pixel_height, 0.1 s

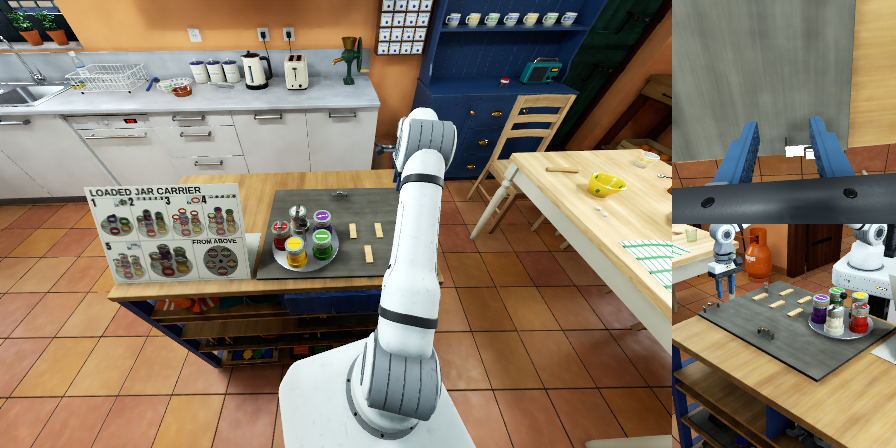R 241 593 767, 0 100 0, -3 0 100, 42. Camera 686, 0 73 68, 100 0 0

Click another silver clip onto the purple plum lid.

R404181086501500500500
